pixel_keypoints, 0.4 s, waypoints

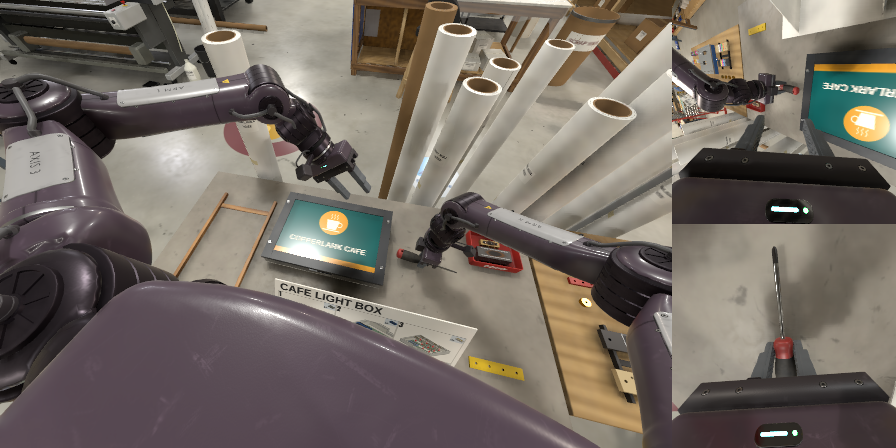R 291 123 758, 0 54 84, -34 79 -51, 27. L 49 -83 557, 63 58 52, -72 16 68, 55. Base. Head 23 57. Camera 1622, 0 -54 -84

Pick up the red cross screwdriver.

R602508405586533411585541428 L487396499 B500500500
